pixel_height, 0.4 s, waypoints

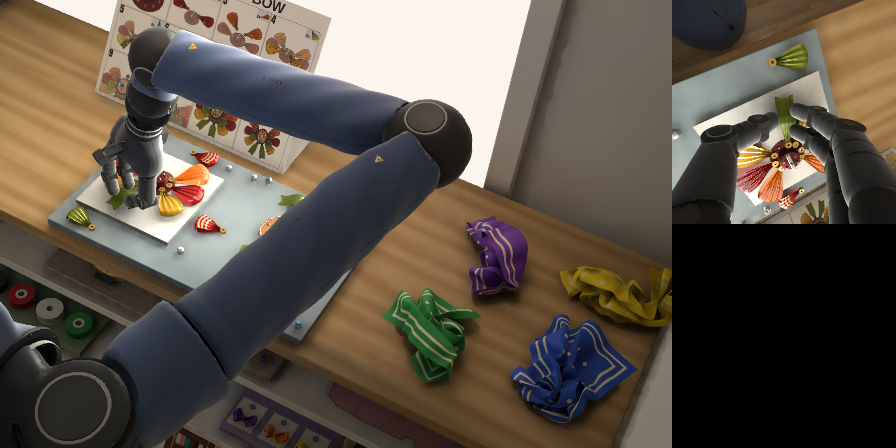R -249 1357 1317, -22 97 13, -57 -24 79, 12, tips 0 -17 176, 15 17 179, -15 18 178. Camera 1416, 6 73 68, 100 -8 0

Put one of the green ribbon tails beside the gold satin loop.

R127191057500500500488t500503499i500496498m500498499
